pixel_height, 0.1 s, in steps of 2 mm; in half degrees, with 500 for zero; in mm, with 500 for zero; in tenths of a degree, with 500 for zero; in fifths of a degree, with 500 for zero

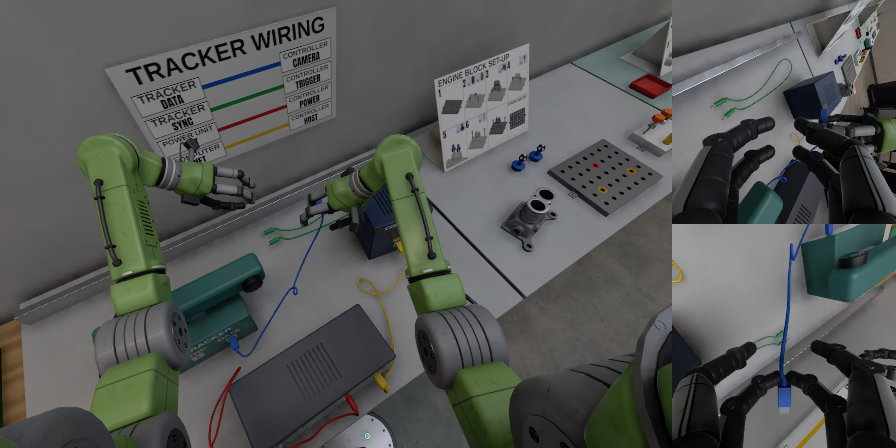R -38 604 440, -57 82 10, -81 -54 -21, 59, tips 18 -38 147, 18 38 147, -18 9 143, -18 -9 144. L -203 559 468, 67 69 27, 74 -66 -14, 20, tips 18 18 146, 18 -18 146, -18 -18 146, -18 18 146. Base. Head -6 55. Camera 1673, 0 82 57, 100 0 0

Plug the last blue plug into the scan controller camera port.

R319216535500500500501t500500500i500500500m500485493r500516492 L244194557500500500499i500500500m500500500r500500500 B486506508 E500500
